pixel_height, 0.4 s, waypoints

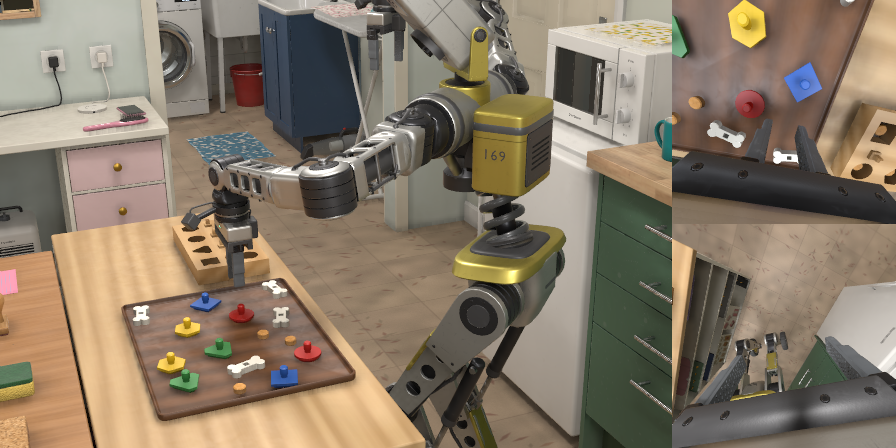R 111 454 2270, 0 100 0, 54 0 84, 110. L -213 733 1632, 0 100 1, -34 -1 94, 33. Base. Camera 800, -1 36 93, 100 3 0

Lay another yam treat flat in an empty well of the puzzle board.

R386060346500500500500 L260313051499500499500
